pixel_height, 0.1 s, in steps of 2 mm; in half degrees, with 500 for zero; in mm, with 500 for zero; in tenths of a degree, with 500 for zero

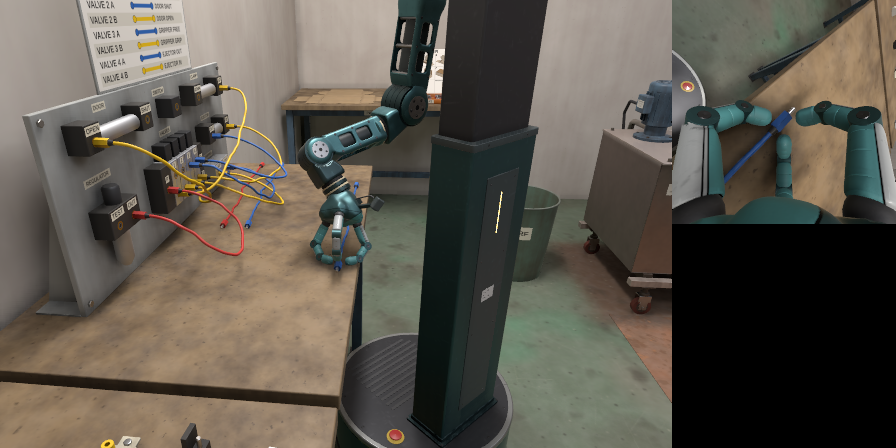R -3 478 846, -7 75 -65, -90 -33 -28, 32, tips 0 -25 137, 20 12 136, -21 12 137. Base. Camera 1290, -1 42 91, 100 2 0

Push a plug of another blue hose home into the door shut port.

R337265404500500500501t500500500i500500500m499501500 B500500500
